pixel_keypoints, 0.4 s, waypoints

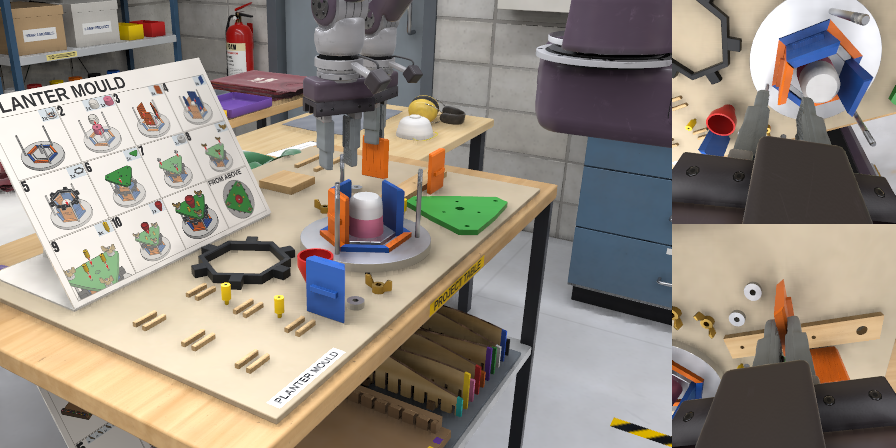R 74 -170 1356, -1 93 37, 54 -31 79, 9. L 3 -99 1053, -1 92 38, 90 -16 41, 30. Base. Camera 467, 0 -93 -38

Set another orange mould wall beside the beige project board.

R539279500534373503540369498 L502290503 B500500500
